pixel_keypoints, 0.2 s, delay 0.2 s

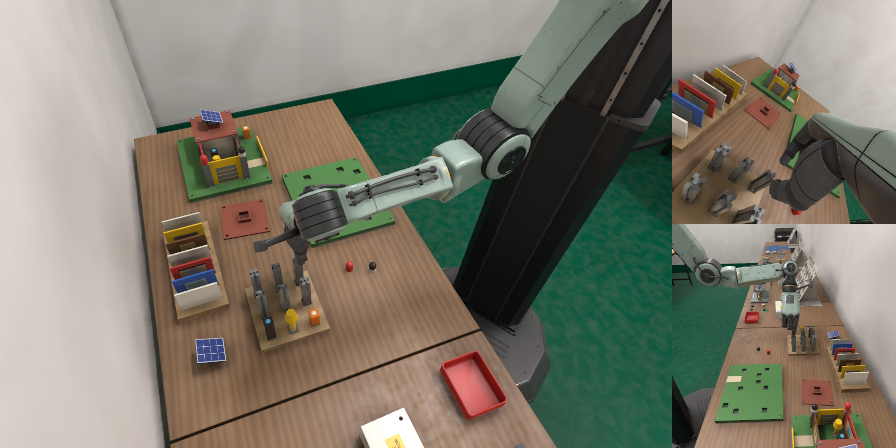R -80 54 933, -1 66 75, -28 -72 64, 14, tips 20 33 148, 20 80 150, 8 52 90, -13 49 80. Base. Camera 1675, 1 -66 -75

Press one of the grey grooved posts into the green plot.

R458482508462547510459532505t500500500i500500500m500501500r500501500 B500500500
